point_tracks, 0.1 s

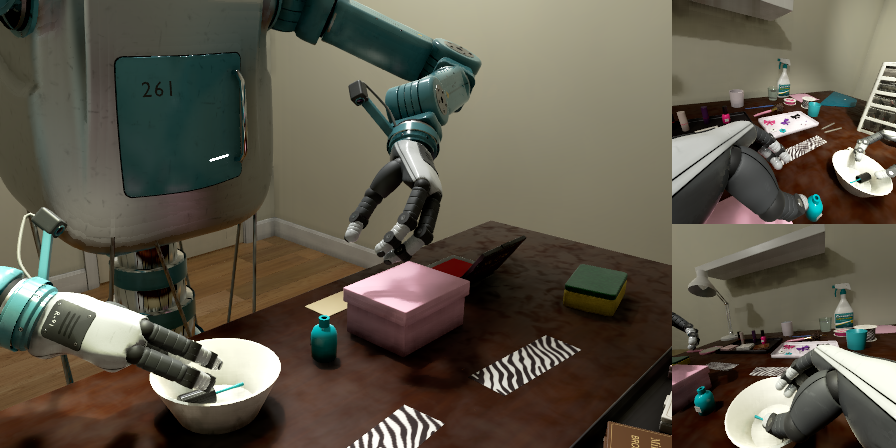R -135 130 603, 65 44 62, 67 7 -74, 33, tips 15 22 124, 21 70 125, 4 71 125. L 39 18 718, -60 79 -15, -55 -26 79, 47, tips 15 -16 124, 21 -78 126, 4 -78 125. Camera 367, 1 -95 -31
0: (78.3, 316.5, 0.528)
1: (178.6, 354.3, 0.622)
2: (206.8, 367.1, 0.583)
3: (0.015, 0.022, 0.124)
4: (0.021, 0.070, 0.125)
5: (0.004, 0.071, 0.125)
10: (430.9, 156.4, 0.737)
11: (353.0, 230.6, 0.745)
12: (388.1, 247.2, 0.692)
13: (0.015, -0.016, 0.124)
14: (0.021, -0.078, 0.126)
15: (0.004, -0.078, 0.125)

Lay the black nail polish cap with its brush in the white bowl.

0: (55.8, 281.8, 0.510)
1: (162.8, 326.3, 0.604)
2: (190.6, 337.4, 0.565)
4: (0.021, 0.070, 0.126)
10: (431.0, 156.3, 0.737)
11: (353.1, 230.5, 0.745)
12: (388.2, 247.1, 0.692)
14: (0.021, -0.078, 0.125)
